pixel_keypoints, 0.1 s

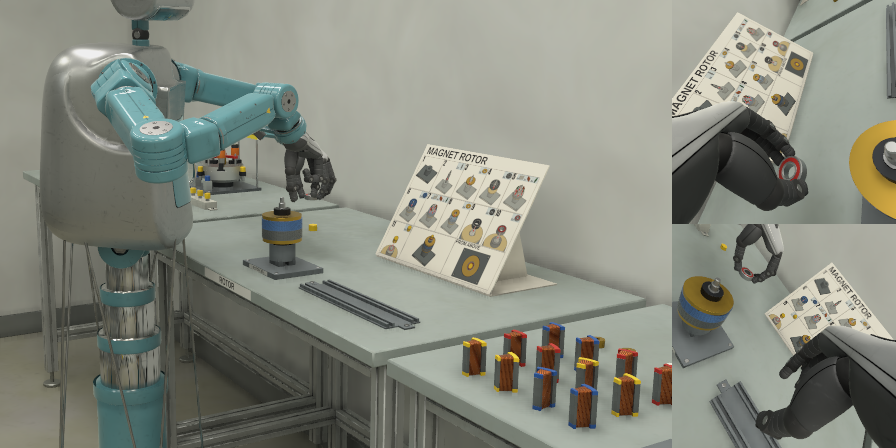R -65 -63 2000, -1 98 20, 62 -15 77, 29, tips 15 16 124, 15 77 126, 7 43 74. L -56 -72 2286, 0 98 20, -97 -5 22, 28, tips 15 -24 124, 21 -67 125, 4 -68 125. Base. Camera 551, 1 -98 -20

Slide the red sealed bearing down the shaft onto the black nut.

R468365500459455499476450501t499500500i500500500m499501499 L457365478449443478463444479t500487497i500508498m500505498 B500500500
